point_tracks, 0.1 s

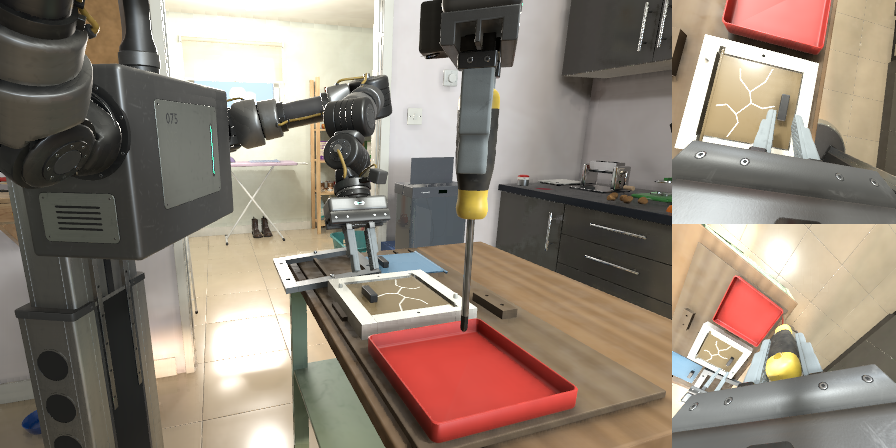R 110 -54 310, 0 97 23, -38 21 -90, 32. L 50 71 687, 14 95 -26, -96 6 -28, 23. Base. Camera 1216, 0 -97 -23
0: (485.7, -12.1, 0.283)
1: (474.7, 153.5, 0.334)
2: (470.5, 157.1, 0.287)
10: (353.3, 199.4, 0.719)
11: (352.0, 264.3, 0.681)
12: (374.9, 262.1, 0.693)
base: (0.000, 0.000, 0.000)

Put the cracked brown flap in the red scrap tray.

0: (486.5, -12.2, 0.283)
1: (474.1, 154.6, 0.319)
2: (472.5, 156.0, 0.301)
10: (355.3, 211.7, 0.712)
11: (354.2, 278.0, 0.674)
12: (377.4, 275.5, 0.686)
